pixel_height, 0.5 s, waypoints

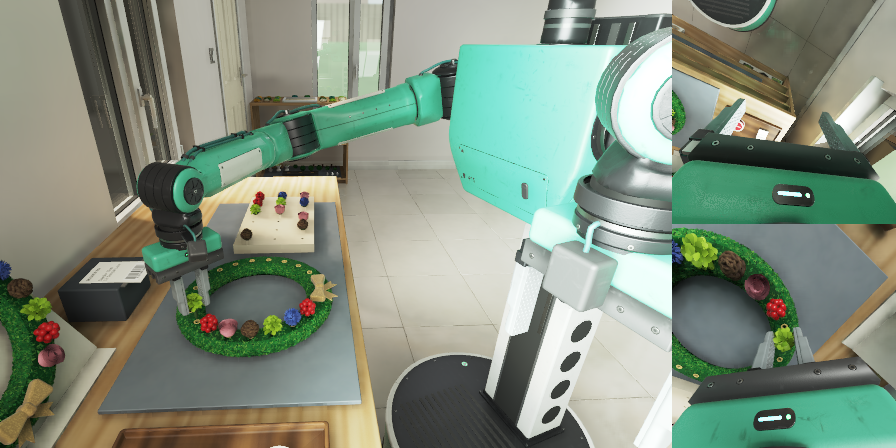R -242 403 532, 0 100 0, -70 0 -71, 28. L 193 232 225, 0 100 0, 35 0 -94, 110. Base. Camera 485, 0 43 90, 100 -1 0

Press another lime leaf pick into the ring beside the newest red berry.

R194308068500500500473 L575367252 B500500500
